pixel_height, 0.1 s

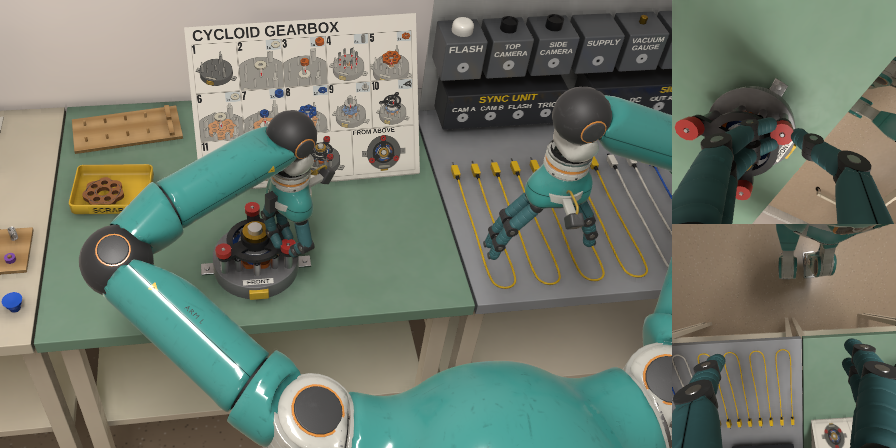R 333 876 817, 0 100 0, -99 0 -13, 126, tips 0 -75 146, 12 74 147, -12 74 147. L -41 993 908, -3 100 3, 60 4 -80, 14, tips 0 16 144, 12 -16 146, -12 -14 146. Base. Camera 1081, 3 72 69, 100 -4 0

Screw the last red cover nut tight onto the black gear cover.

R540241205 L288242089500557500486t500469482i500527487m500525488 B500500500
